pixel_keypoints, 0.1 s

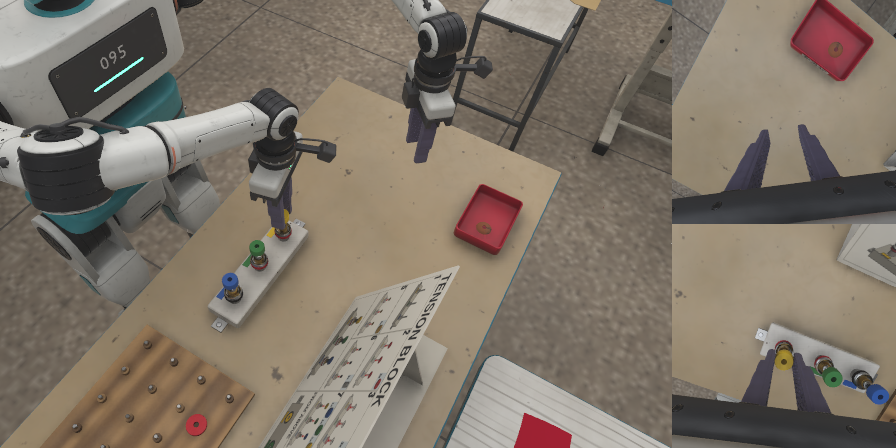R -102 -17 1006, -3 56 83, -30 78 -54, 27. L 160 -153 1062, -3 56 83, 21 81 -54, 44. Base. Camera 915, 3 -56 -83

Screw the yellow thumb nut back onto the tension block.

R441425500451478495439494506 L590316500 B500500500
